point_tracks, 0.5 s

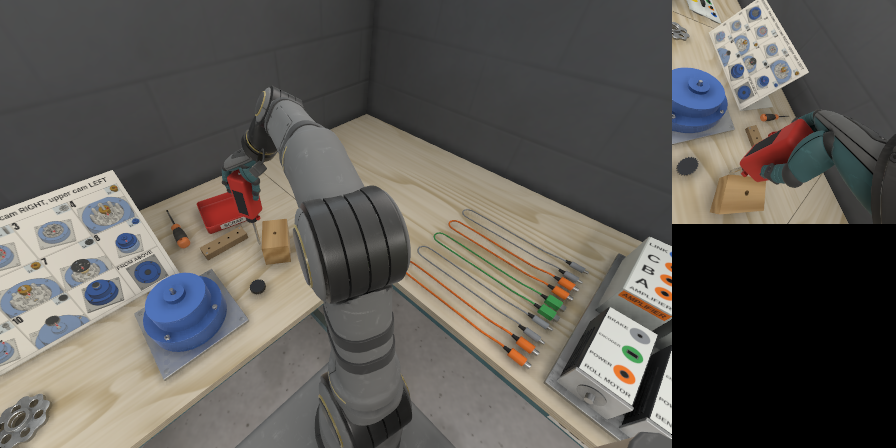R -193 -67 632, 1 70 71, -94 -24 25, 36, tips 16 15 104, 20 63 105, 6 63 105. Base. Camera 669, 0 -70 -71
0: (229.8, 141.3, 0.546)
1: (255.9, 194.4, 0.625)
2: (233.5, 188.8, 0.639)
3: (0.016, 0.015, 0.104)
4: (0.020, 0.063, 0.105)
5: (0.006, 0.063, 0.105)
base: (0.000, 0.000, 0.000)

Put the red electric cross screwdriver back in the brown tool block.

0: (245.7, 134.2, 0.587)
1: (266.5, 181.9, 0.673)
2: (248.4, 182.7, 0.672)
3: (0.017, 0.051, 0.091)
4: (0.019, 0.045, 0.100)
5: (0.005, 0.046, 0.099)
